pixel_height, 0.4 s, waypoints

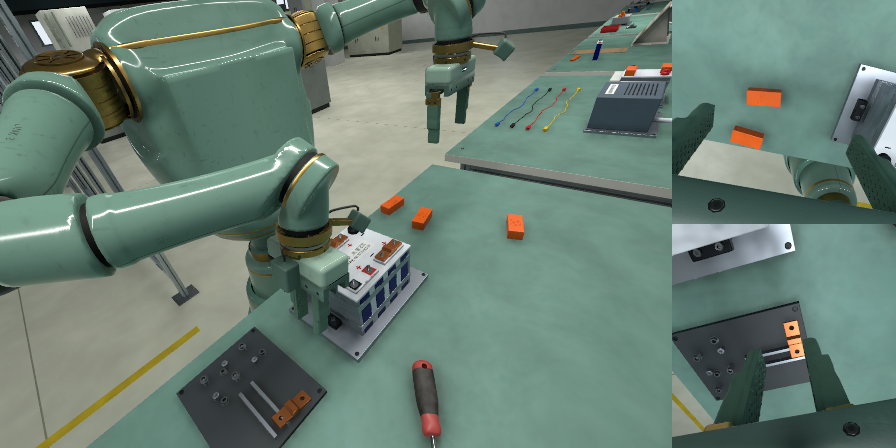R -91 350 281, -13 98 -14, 73 0 -69, 32. L 199 220 620, 0 100 0, -67 0 -74, 110. Base. Camera 504, -9 57 82, 99 15 0

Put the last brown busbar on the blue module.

R288388065500500500500 L447126284500500500500
